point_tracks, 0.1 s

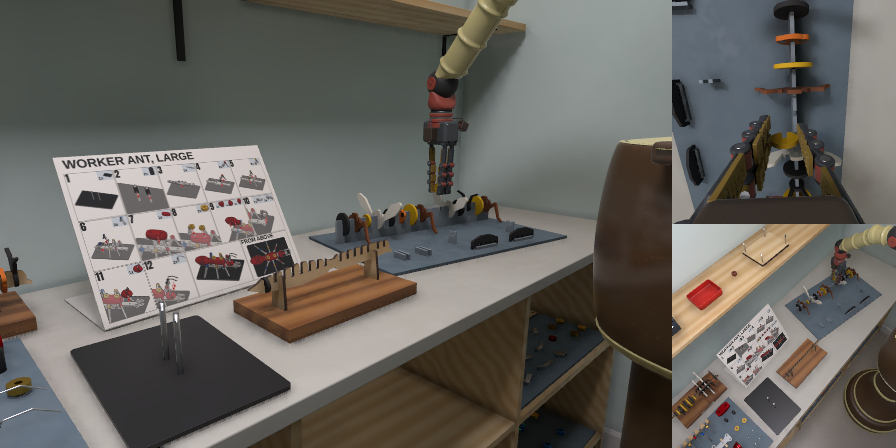R 287 -107 1365, 0 97 22, -52 -19 83, 34. Base. Camera 338, 0 -97 -23
0: (439.0, 142.0, 1.338)
1: (443.8, 186.3, 1.343)
2: (430.5, 183.9, 1.388)
base: (0.000, 0.000, 0.000)

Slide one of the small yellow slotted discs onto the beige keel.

0: (438.0, 142.2, 1.290)
1: (442.7, 188.2, 1.296)
2: (429.8, 185.9, 1.338)
